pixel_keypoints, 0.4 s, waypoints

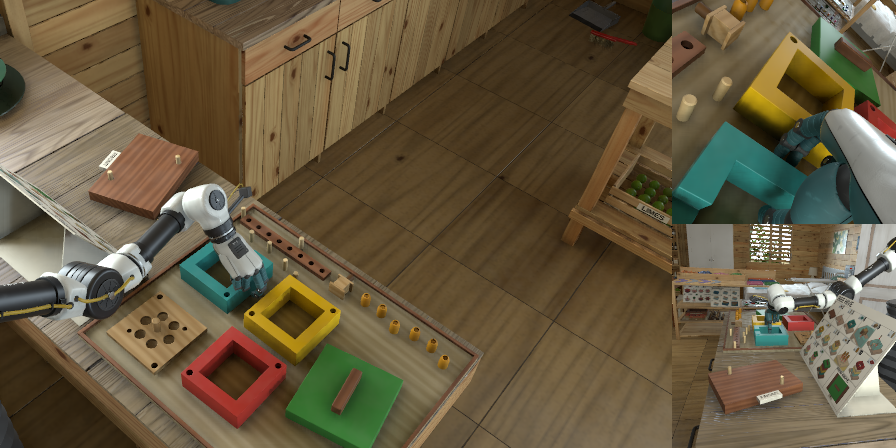R -202 133 1566, -10 69 72, 78 50 -38, 46, tips 15 16 124, 24 77 125, 6 77 126, -10 40 66, -21 39 60. Base. Camera 1288, 10 -69 -72

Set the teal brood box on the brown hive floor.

R411534501406582496414591506t504537494i497487501m498484500r500500500l500501500
